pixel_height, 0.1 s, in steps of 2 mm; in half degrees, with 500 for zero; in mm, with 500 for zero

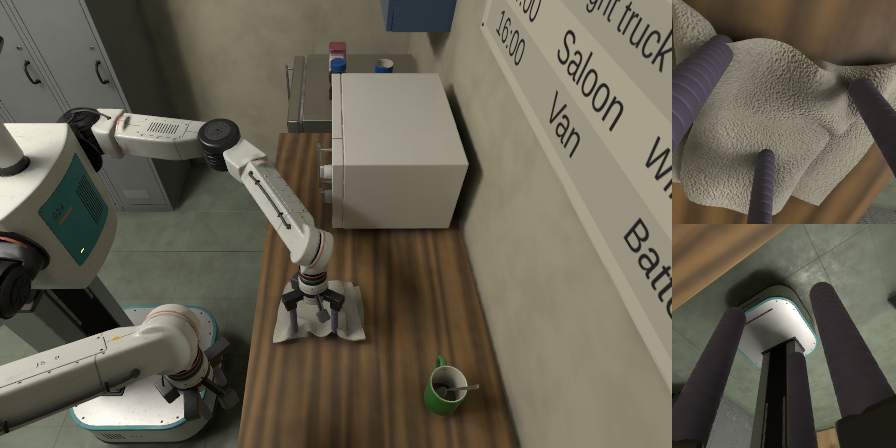R -249 831 284, 0 100 0, 26 0 -96, 58. L -49 956 513, 0 98 -18, -87 -9 -48, 97. Camera 1842, 0 75 66, 100 0 0

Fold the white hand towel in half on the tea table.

R206394505500500500500 L314321440499500500502
